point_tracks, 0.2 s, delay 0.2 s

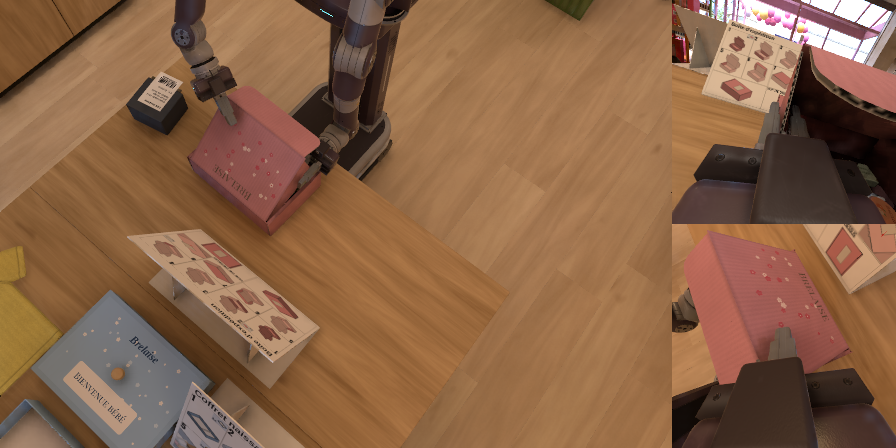R -265 -264 1333, 34 80 50, -84 50 -23, 0. L -99 -115 1363, -56 70 -45, -80 -59 8, 16. Base. Camera 1355, 4 -37 -93
0: (208.2, 73.7, 1.273)
1: (233.3, 116.7, 1.335)
2: (226.3, 120.3, 1.331)
10: (322.9, 148.9, 1.417)
11: (291.0, 174.4, 1.364)
12: (302.1, 182.5, 1.361)
base: (0.000, 0.000, 0.000)

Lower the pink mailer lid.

0: (208.6, 73.8, 1.274)
1: (233.8, 116.6, 1.337)
2: (226.8, 120.2, 1.332)
10: (324.2, 149.7, 1.416)
11: (290.5, 174.0, 1.364)
12: (306.1, 185.2, 1.360)
